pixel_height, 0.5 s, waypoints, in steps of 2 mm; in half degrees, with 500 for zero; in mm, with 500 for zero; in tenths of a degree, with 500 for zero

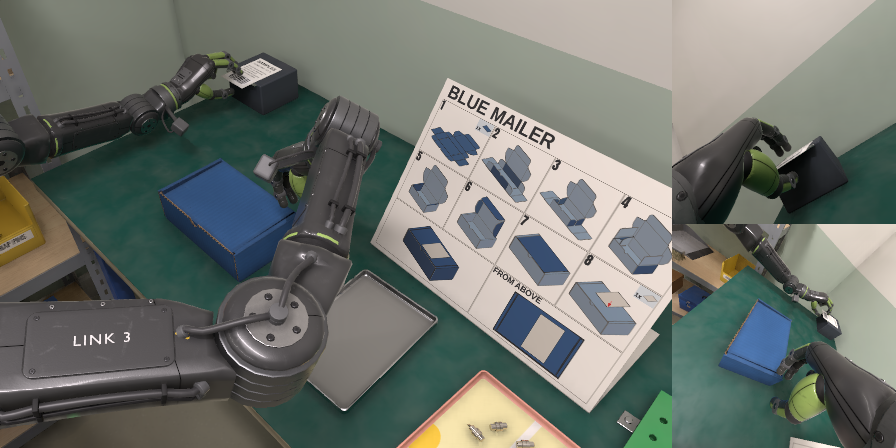R -63 578 650, -1 100 1, -56 -2 83, 33, tips 14 23 124, 24 71 125, 6 71 125, -10 40 66, -22 39 60. L -230 629 1121, 61 50 61, -36 87 -35, 31, tips 15 -24 125, 24 -70 125, 6 -70 125, -10 -40 66, -21 -39 59. Base. Camera 1506, 0 69 73, 100 0 0

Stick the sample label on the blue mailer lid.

R296206464500500500499t500500500i500499500m500499500r500501499l500500500 L232080439500500500486t500492500i500507500m500507500r500500500l501500500 B500500500
